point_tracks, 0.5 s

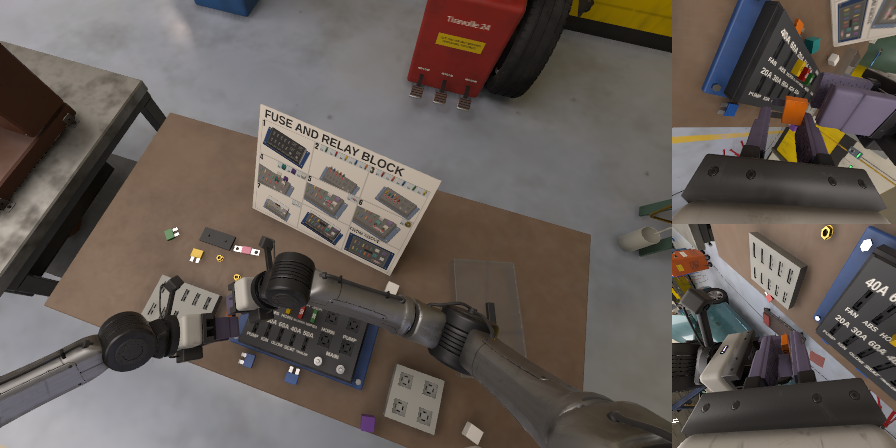R -195 161 637, -69 38 61, 70 13 71, 19. L -219 212 641, 70 13 71, 69 -38 -61, 33. Base. Head -11 69. Camera 1660, 0 -36 -93
0: (271.8, 287.6, 0.564)
1: (228.7, 303.7, 0.624)
2: (246.3, 302.7, 0.651)
10: (161.8, 335.2, 0.556)
11: (232.7, 325.6, 0.625)
12: (220.0, 330.4, 0.657)
base: (0.000, 0.000, 0.000)
head: (-0.197, 1.199)

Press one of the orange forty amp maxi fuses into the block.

0: (265.0, 290.9, 0.577)
1: (223.3, 306.4, 0.637)
2: (240.9, 305.3, 0.664)
10: (161.5, 335.3, 0.556)
11: (228.4, 327.2, 0.634)
12: (223.6, 329.0, 0.647)
head: (-0.198, 1.199)
